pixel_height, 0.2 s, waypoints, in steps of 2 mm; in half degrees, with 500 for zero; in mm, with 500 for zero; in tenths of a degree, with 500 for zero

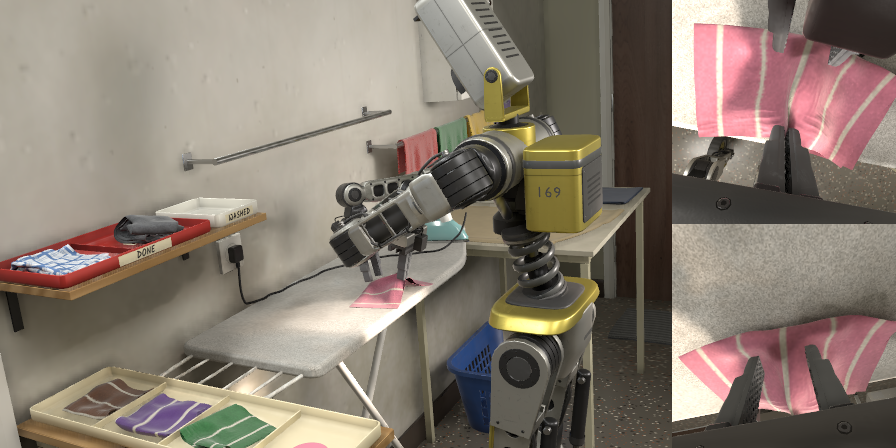R 34 586 1841, 18 98 -11, 54 0 84, 40. L 105 578 1791, -20 97 13, 54 0 84, 2. Base. Camera 1513, -2 24 97, 99 10 0

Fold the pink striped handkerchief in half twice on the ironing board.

R374276460 L402273467500500500498 B500500500
